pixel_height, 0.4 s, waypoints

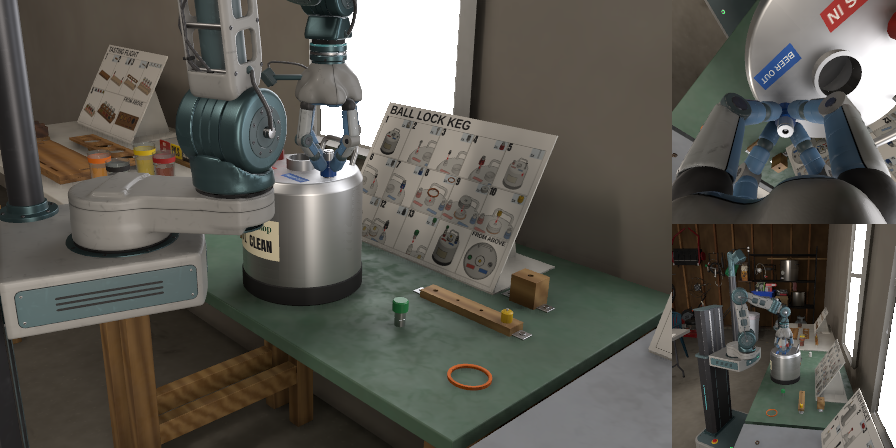R -10 309 1168, 0 100 -1, 72 0 69, 17, tips 0 -17 156, 19 0 157, 0 19 156, -17 0 157. Base. Camera 554, 0 34 94, 100 -1 0

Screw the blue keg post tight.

R328158245501609500486t500512494i479499489m501482491r521499488 B500500500
